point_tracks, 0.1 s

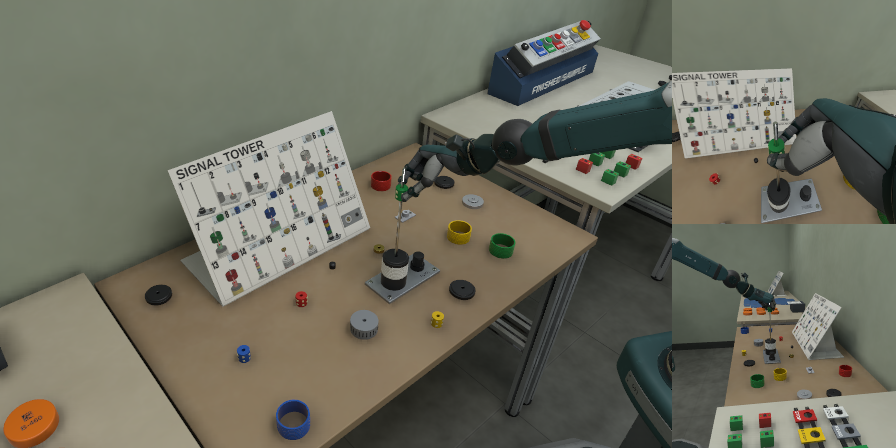R 132 -67 1043, -63 69 36, -20 -59 78, 10, tips 16 28 124, 16 61 126, 7 45 63. Base. Camera 827, 1 -80 -61
0: (447.1, 142.6, 1.000)
1: (405.5, 192.8, 1.032)
2: (400.9, 184.4, 1.055)
3: (0.016, 0.028, 0.124)
4: (0.016, 0.061, 0.126)
5: (0.007, 0.045, 0.063)
base: (0.000, 0.000, 0.000)

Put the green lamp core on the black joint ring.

0: (443.7, 165.8, 1.030)
1: (402.7, 212.4, 1.065)
2: (399.7, 206.6, 1.081)
3: (0.016, 0.043, 0.120)
4: (0.018, 0.047, 0.121)
